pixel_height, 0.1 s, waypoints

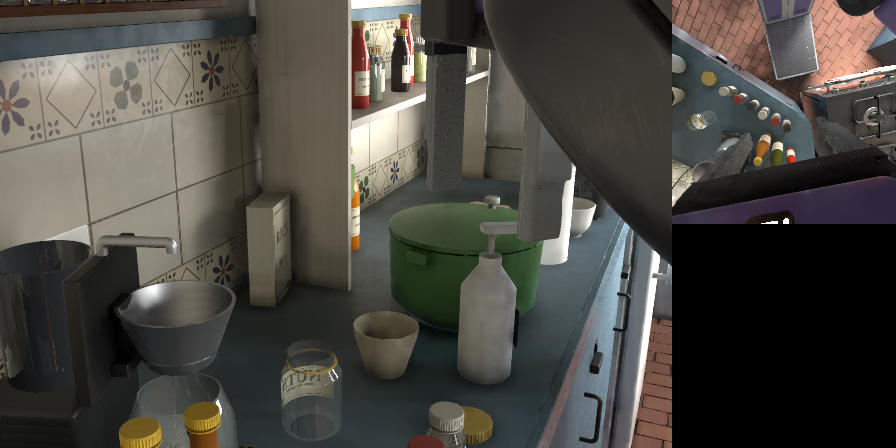R 99 131 476, 0 100 0, 33 0 -94, 110. Camera 561, 0 30 95, 100 1 0

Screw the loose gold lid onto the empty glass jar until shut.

R484212405500501500500
